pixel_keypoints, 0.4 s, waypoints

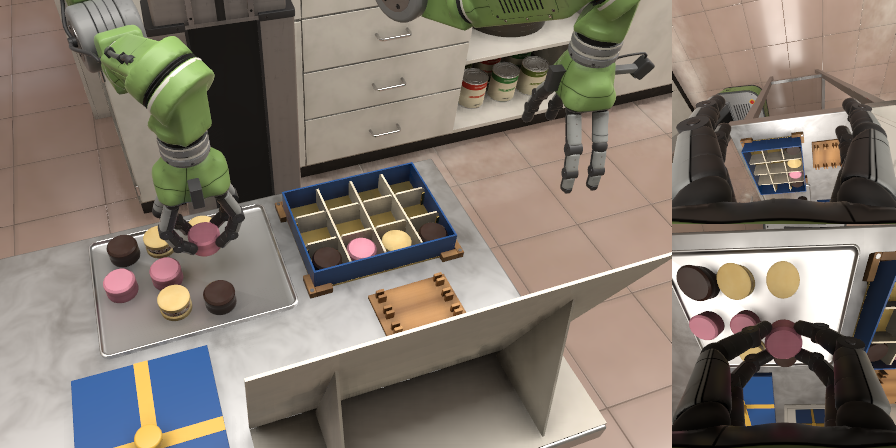R -182 13 879, -1 67 74, 95 -23 22, 23, tips 19 -20 145, 18 19 145, -18 19 146, -18 -20 145. L 316 -111 902, -1 66 75, 16 74 -66, 126, tips 19 73 147, 18 -74 146, -18 -74 146, -18 74 146. Base. Camera 1630, 1 -67 -75

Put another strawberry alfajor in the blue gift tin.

R430395528427492528446485524t499513495i500483493m500480492r500520492 L746276500i500500500m500500500r500500500 B500500500
